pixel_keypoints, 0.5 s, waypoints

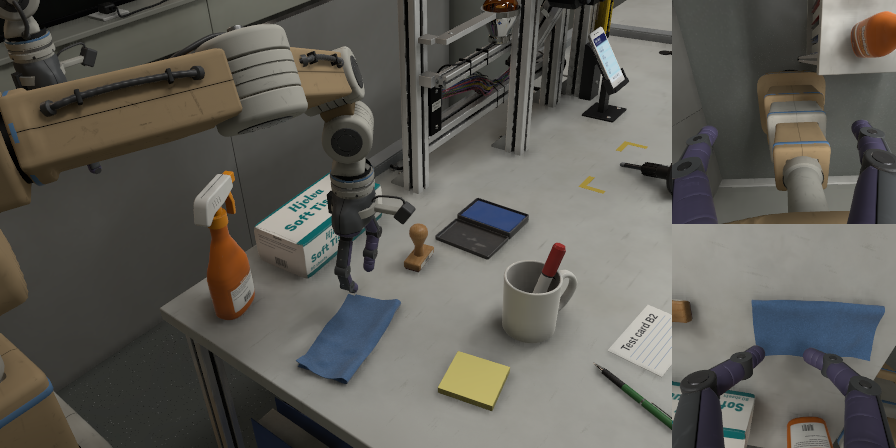R 37 74 979, 9 83 55, -47 52 -71, 37, tips 0 -27 146, 0 26 147. L -404 -109 985, 9 83 55, 75 31 -59, 126, tips 0 75 146, 0 -74 147. Camera 693, -9 -83 -55

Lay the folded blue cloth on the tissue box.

R521534542536609540518645538i500500500 L206277500258409500209373500
